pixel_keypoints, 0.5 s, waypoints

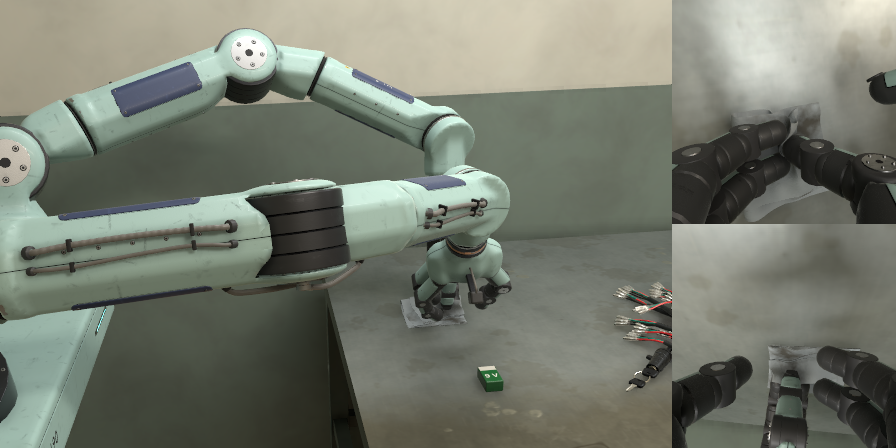R 201 128 1293, 7 57 82, -100 9 1, 53, tips 0 -38 177, 15 37 178, -15 37 178. L 192 126 1376, 3 99 10, 0 10 -99, 0, tips 0 10 175, 15 -7 177, -15 -6 177. Camera 606, -3 -95 -32

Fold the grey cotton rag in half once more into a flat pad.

R625556500640610500600617500t500500500i500500500m500500500 L606507504608610504606606504t500504499i500504498m500504498
